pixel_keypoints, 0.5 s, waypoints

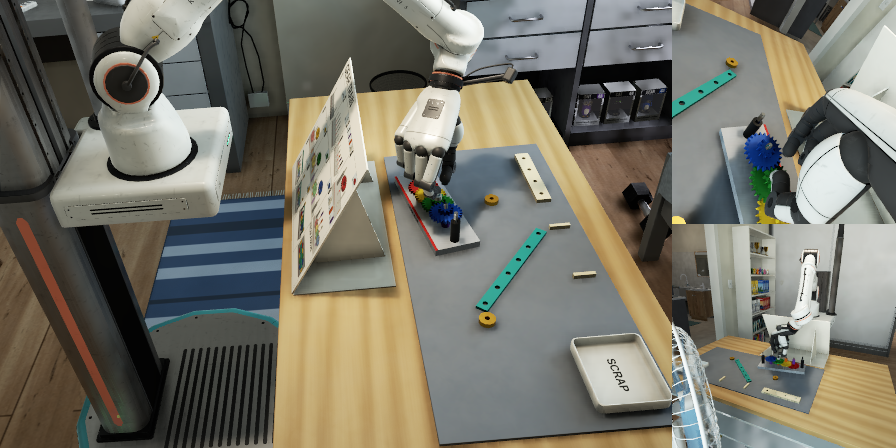R 203 -68 1271, 9 81 58, -50 54 -68, 10, tips 24 44 155, 25 89 157, 9 61 105, -14 58 92, -30 56 83. Base. Camera 842, -7 -78 -63

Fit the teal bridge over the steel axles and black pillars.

R621373468620447474620462467t500500500i500500500m500500500r500499501l501500500
